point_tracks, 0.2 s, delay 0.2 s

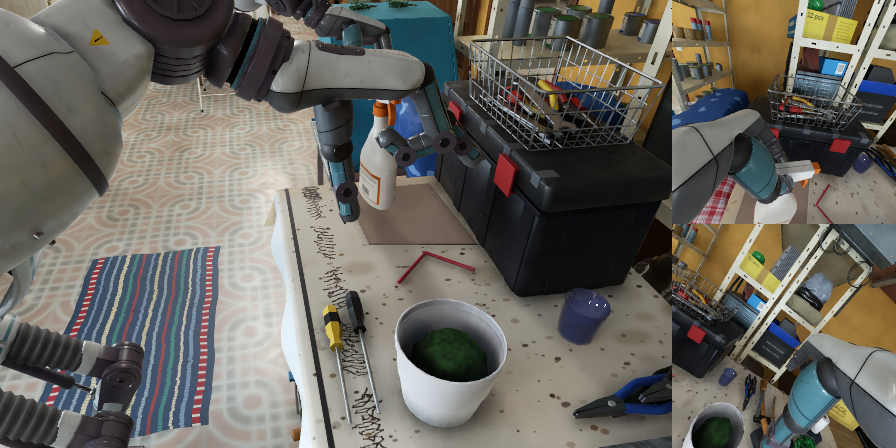R 71 -46 479, 41 75 52, 90 -41 -12, 76, tips 21 -8 153, 22 122 155, 9 54 93. L 86 -275 960, 31 95 2, -87 29 -41, 7, tips 20 -38 153, 24 -75 155, 9 -55 79. Camera 648, 0 -81 -58
0: (361.1, 63.4, 0.416)
1: (363.1, 196.7, 0.484)
2: (453.6, 155.4, 0.473)
3: (0.021, -0.008, 0.153)
4: (0.022, 0.122, 0.155)
5: (0.009, 0.054, 0.093)
10: (360.2, 23.6, 0.957)
11: (373.2, 83.6, 0.954)
12: (384.7, 81.2, 0.965)
13: (0.020, -0.038, 0.153)
14: (0.024, -0.075, 0.155)
15: (0.009, -0.055, 0.079)

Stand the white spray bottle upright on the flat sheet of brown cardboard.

0: (359.7, 63.1, 0.415)
1: (362.0, 196.5, 0.484)
2: (452.6, 155.1, 0.472)
4: (0.022, 0.124, 0.155)
5: (0.009, 0.054, 0.092)
10: (385.2, 29.0, 0.963)
11: (400.3, 88.1, 0.961)
12: (408.4, 86.3, 0.969)
13: (0.026, -0.063, 0.144)
14: (0.029, -0.047, 0.144)
15: (0.009, -0.056, 0.079)
